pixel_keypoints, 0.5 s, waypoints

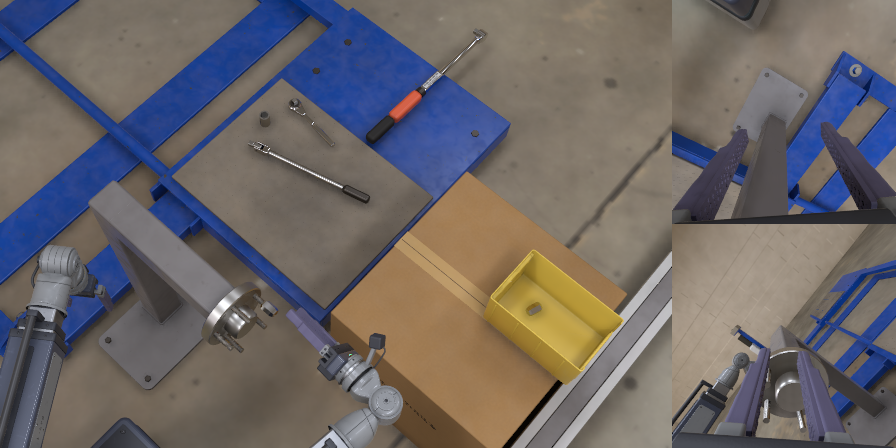R -73 174 1713, -68 -66 31, 40 2 92, 30. L -541 175 1967, -1 42 91, -99 -11 4, 80. Camera 2318, 1 -42 -91

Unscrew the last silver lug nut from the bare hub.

R501701499450640496460638497 L240588500
